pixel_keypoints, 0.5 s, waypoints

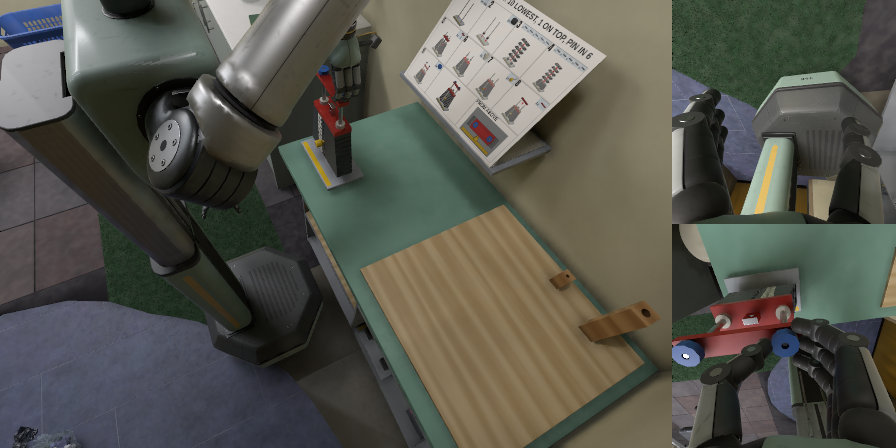R 13 -352 844, -1 53 85, 38 79 -49, 26, tips 0 -21 144, 23 17 145, 0 23 147, -23 16 145. L -521 -57 1452, -12 65 75, 97 -8 22, 126, tips 0 76 145, 23 -74 147, 0 -74 147, -23 -74 147. Base. Camera 1701, 2 -51 -86

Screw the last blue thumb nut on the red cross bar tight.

R507232498509296493500303505t500511497i500499500m500490497r500499500 L381451500402478500368481500 B500500500
